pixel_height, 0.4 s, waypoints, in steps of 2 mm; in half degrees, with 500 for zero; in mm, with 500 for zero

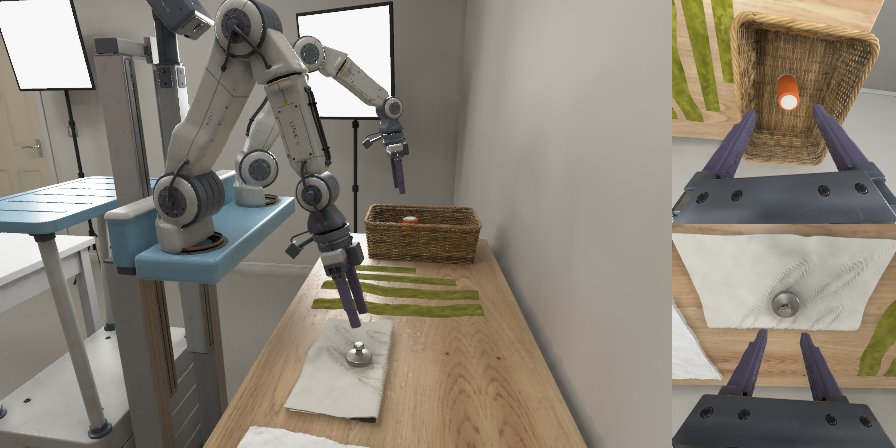R 37 389 723, 29 95 -9, 29 0 96, 44. L 197 270 1329, 16 99 1, -5 -1 100, 76. Camera 1374, 0 28 96, 100 1 0

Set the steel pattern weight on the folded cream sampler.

R357280527500500500500 L398186552
